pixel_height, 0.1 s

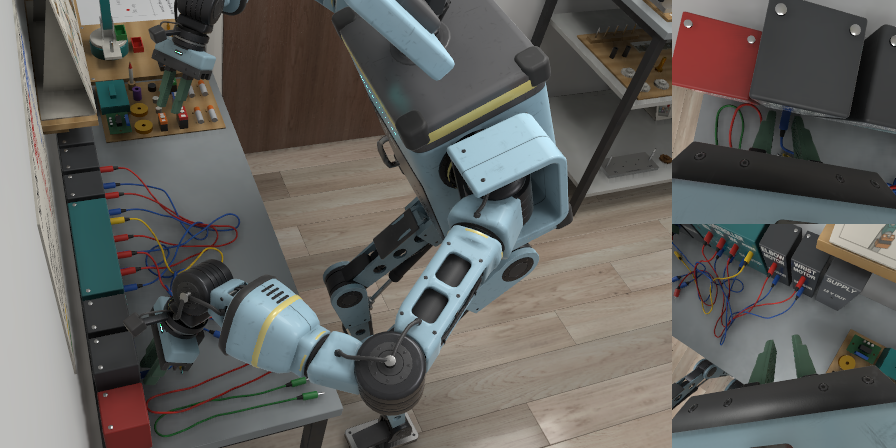R -216 927 1167, -25 86 -44, -88 -1 48, 23. L -172 1066 646, -40 90 -16, -33 2 94, 23. Base. Camera 1110, 9 72 69, 99 -13 0

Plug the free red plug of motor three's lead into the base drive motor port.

R169103184 L154363056500501500500 B500500500
